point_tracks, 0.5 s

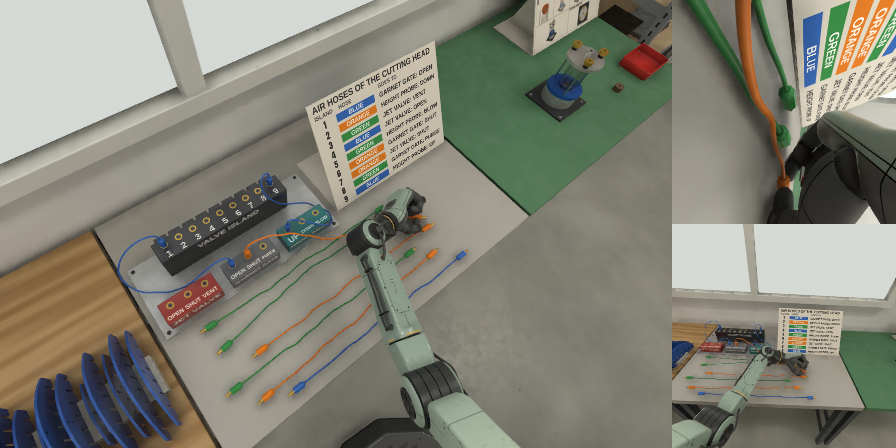R 230 -19 1099, 77 24 59, -2 -92 40, 1, tips 22 41 127, 25 69 131, 8 53 80, -13 49 72. Base. Camera 948, 7 -47 -88
0: (388.6, 204.4, 1.028)
1: (419.3, 219.4, 1.095)
2: (418.5, 212.6, 1.103)
3: (0.022, 0.041, 0.127)
4: (0.025, 0.069, 0.131)
5: (0.008, 0.053, 0.080)
6: (-0.013, 0.049, 0.072)
base: (0.000, 0.000, 0.000)

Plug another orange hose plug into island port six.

0: (389.0, 203.6, 1.021)
1: (419.9, 218.7, 1.088)
2: (419.2, 212.1, 1.096)
3: (0.023, 0.046, 0.125)
4: (0.026, 0.060, 0.127)
5: (0.008, 0.054, 0.076)
6: (-0.013, 0.051, 0.067)
